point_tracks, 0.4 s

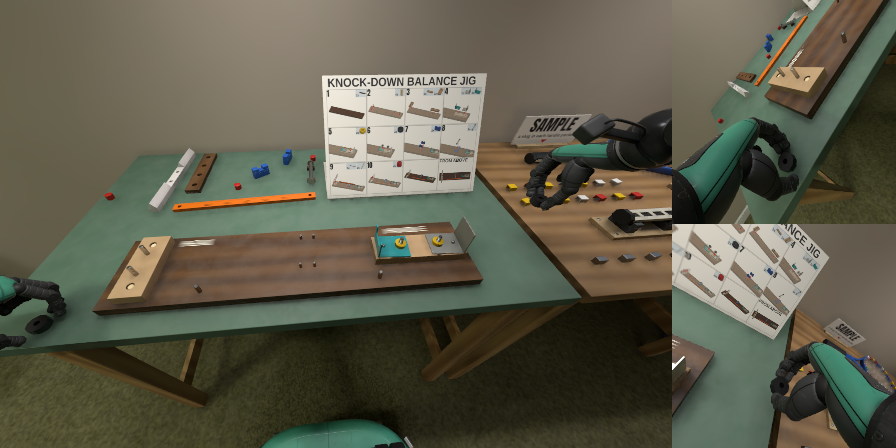R 402 -52 470, -2 70 72, 8 -71 70, 23, tips 15 28 124, 24 65 125, 6 65 125, -10 42 58, -21 40 53. L -507 168 405, -2 69 72, -34 67 -66, 40, tips 15 -20 124, 24 -75 125, 6 -74 125, -10 -40 66, -21 -39 60. Base. Head -5 38. Camera 434, 1 -70 -72
0: (588.3, 137.7, 0.384)
1: (546.8, 203.4, 0.455)
2: (535.5, 189.5, 0.484)
3: (0.015, 0.028, 0.124)
4: (0.024, 0.065, 0.125)
5: (0.006, 0.065, 0.125)
6: (-0.010, 0.042, 0.058)
7: (-0.021, 0.040, 0.053)
10: (-45.2, 287.1, 0.319)
11: (12.7, 340.4, 0.386)
12: (53.9, 307.0, 0.425)
13: (0.015, -0.020, 0.124)
14: (0.024, -0.075, 0.125)
15: (0.006, -0.074, 0.125)
16: (-0.010, -0.040, 0.066)
17: (-0.021, -0.039, 0.060)
base: (0.000, 0.000, 0.000)
head: (-0.088, 0.662)

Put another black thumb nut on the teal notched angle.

0: (588.3, 137.7, 0.384)
1: (544.7, 200.8, 0.460)
2: (537.4, 191.8, 0.479)
3: (0.016, 0.039, 0.121)
4: (0.023, 0.058, 0.123)
5: (0.006, 0.060, 0.123)
6: (-0.010, 0.043, 0.056)
7: (-0.021, 0.041, 0.052)
10: (-45.3, 287.0, 0.319)
11: (17.2, 336.7, 0.390)
12: (50.1, 310.0, 0.421)
13: (0.015, -0.026, 0.124)
14: (0.024, -0.067, 0.125)
15: (0.006, -0.068, 0.125)
